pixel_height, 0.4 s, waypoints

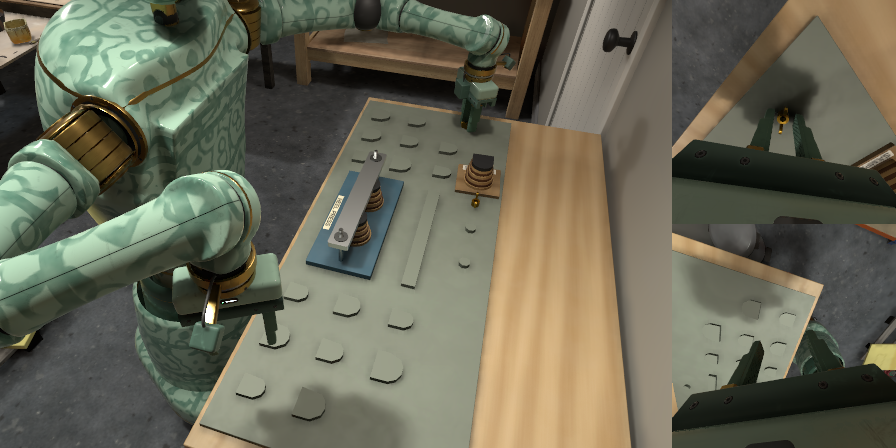R -118 523 335, 0 100 0, -98 0 -20, 60. L 314 660 1017, 0 100 0, 26 0 -97, 27. Base. Camera 686, 0 70 71, 100 0 0

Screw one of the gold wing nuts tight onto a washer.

R241337162500501500500 L467122024500500500480 B500500500
